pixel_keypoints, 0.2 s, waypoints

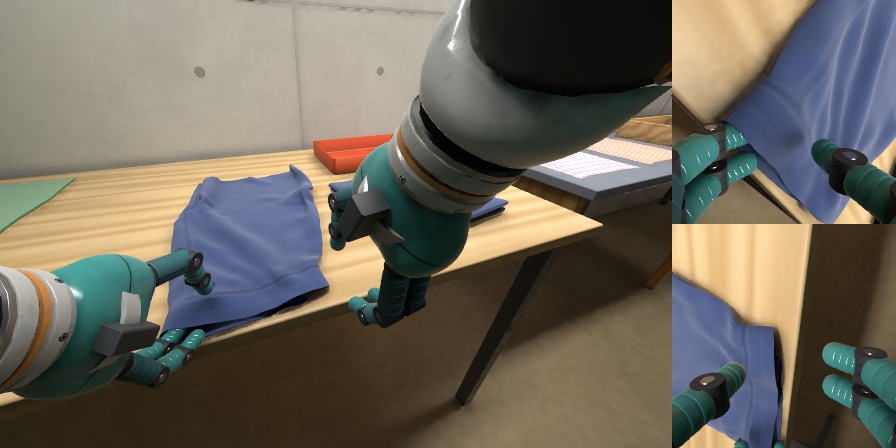R 18 45 260, -25 50 83, 43 82 -37, 50, tips 0 -34 146, 12 33 146, -12 33 147. L -157 95 276, 6 27 96, 26 -93 25, 34, tips 0 26 145, 12 -25 147, -12 -25 146. Base. Head -20 32. Camera 265, 0 -85 -53

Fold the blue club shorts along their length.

R573462501501518503533614496t500500500i500501500m500500500 L247641506371588504347668502t500500500i500500500m500500500 B500500500
